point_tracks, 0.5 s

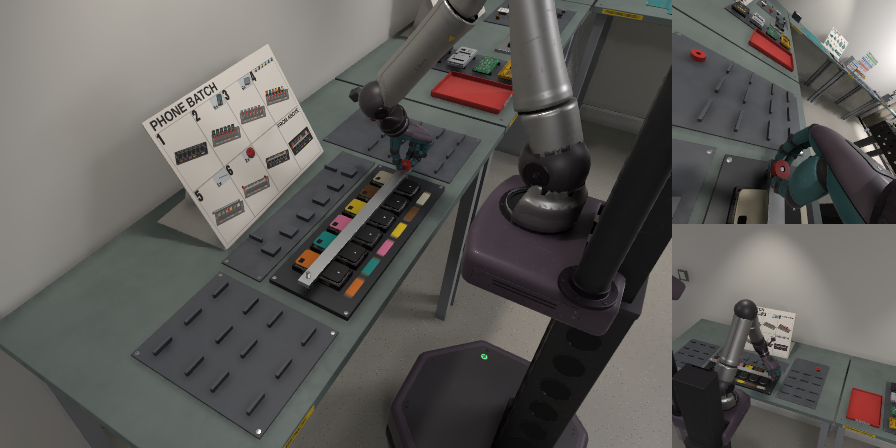R 165 -147 1208, 0 75 67, 80 -40 45, 19, tips 14 29 123, 24 62 125, 6 64 125, -10 43 56, -22 42 51. Camera 737, 0 -75 -67
0: (408.9, 116.9, 1.128)
1: (398.1, 164.2, 1.199)
2: (410.2, 158.5, 1.217)
3: (0.014, 0.029, 0.123)
4: (0.024, 0.062, 0.125)
5: (0.006, 0.064, 0.125)
6: (-0.010, 0.043, 0.056)
7: (-0.022, 0.042, 0.051)

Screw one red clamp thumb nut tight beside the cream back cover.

0: (409.3, 116.4, 1.130)
1: (401.2, 162.2, 1.205)
2: (408.0, 159.8, 1.213)
3: (0.019, 0.056, 0.115)
4: (0.022, 0.048, 0.120)
5: (0.005, 0.045, 0.118)
6: (-0.011, 0.042, 0.056)
7: (-0.021, 0.042, 0.051)
